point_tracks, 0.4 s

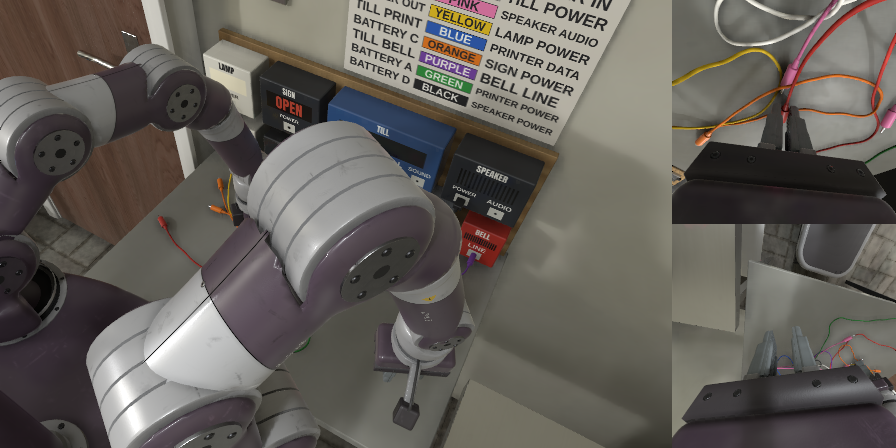R 91 210 724, -6 52 85, -100 -9 -2, 24. L -166 36 1079, -7 63 78, 24 76 -60, 11. Base. Camera 896, 6 -63 -78
0: (416.0, 343.3, 0.621)
1: (414.5, 371.5, 0.724)
2: (383.7, 368.9, 0.723)
10: (254.0, 203.0, 0.986)
11: (258.2, 245.9, 1.070)
12: (255.9, 234.5, 1.088)
base: (0.000, 0.000, 0.000)

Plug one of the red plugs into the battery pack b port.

0: (416.0, 342.9, 0.622)
1: (414.5, 371.1, 0.724)
2: (383.7, 368.5, 0.724)
10: (252.7, 186.2, 0.952)
11: (256.0, 229.7, 1.039)
12: (255.1, 221.9, 1.051)
